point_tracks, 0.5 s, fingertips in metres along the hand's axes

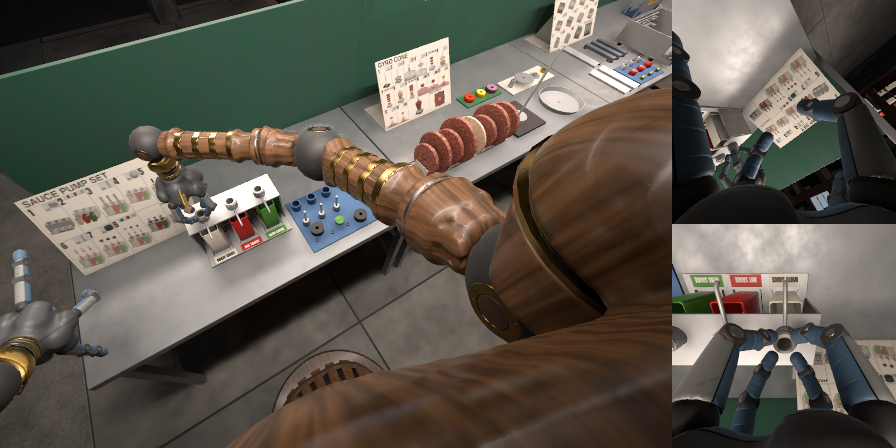R -438 -43 921, 0 52 86, -97 -21 13, 33, tips 0 -26 178, 27 0 178, 0 27 179, -25 -1 179. L -640 191 689, -38 -22 90, -86 43 -26, 57, tips 0 39 179, 146 0 158, 0 -38 179, -145 0 158. Base. Camera 1772, 0 -52 -86
0: (180.5, 186.1, 0.819)
1: (205.3, 211.3, 0.918)
2: (190.1, 207.8, 0.925)
3 thumb: (0.000, -0.026, 0.178)
4 index: (0.027, 0.000, 0.178)
5 middle: (0.000, 0.027, 0.179)
6 ring: (-0.025, -0.001, 0.179)
10: (39.4, 330.8, 0.581)
11: (48.5, 311.1, 0.678)
12: (84.3, 294.9, 0.699)
13 thumb: (0.000, 0.039, 0.179)
14 index: (0.146, 0.000, 0.158)
15 middle: (0.000, -0.038, 0.179)
16 ring: (-0.145, 0.000, 0.158)
base: (0.000, 0.000, 0.000)

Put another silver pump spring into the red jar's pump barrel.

0: (208.3, 170.2, 0.824)
1: (230.8, 197.2, 0.923)
2: (213.9, 193.5, 0.930)
3 thumb: (0.000, -0.030, 0.178)
4 index: (0.030, 0.000, 0.178)
5 middle: (0.000, 0.029, 0.179)
6 ring: (-0.029, 0.000, 0.179)
10: (39.6, 330.7, 0.580)
11: (48.5, 311.1, 0.678)
12: (84.6, 294.8, 0.698)
15 middle: (0.000, -0.039, 0.179)
16 ring: (-0.146, 0.000, 0.158)
